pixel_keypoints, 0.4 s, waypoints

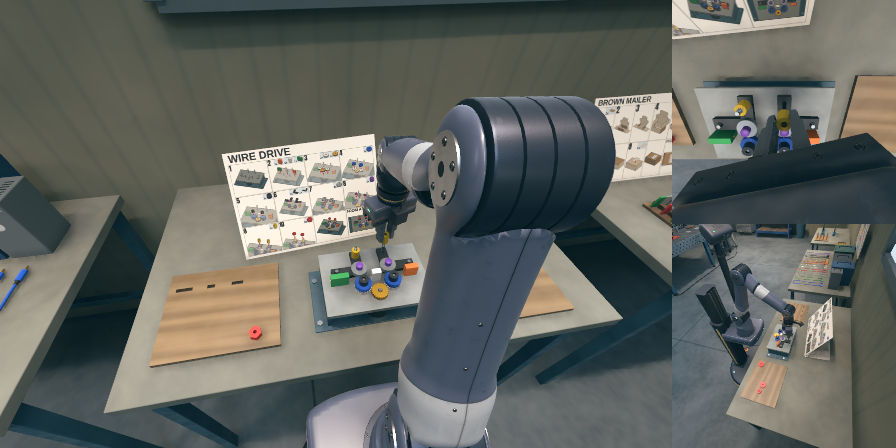R 120 26 701, 0 70 72, 90 -32 31, 19. Base. Head -10 46. Camera 677, 0 -70 -72

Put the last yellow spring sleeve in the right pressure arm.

R554461504544518507551514499 B500500500
